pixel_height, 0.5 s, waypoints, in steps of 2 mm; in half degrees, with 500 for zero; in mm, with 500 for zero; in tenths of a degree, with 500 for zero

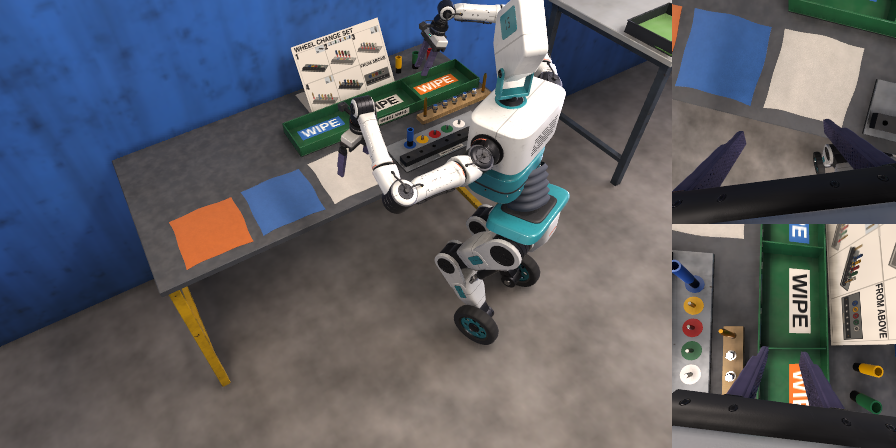R 249 1272 1924, -33 94 -2, -32 -9 94, 52. L -43 1245 1355, -16 98 13, 64 0 76, 128. Base. Camera 2264, -6 76 65, 100 8 0

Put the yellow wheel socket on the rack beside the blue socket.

R415056490493563524500 L353160509 B500500500
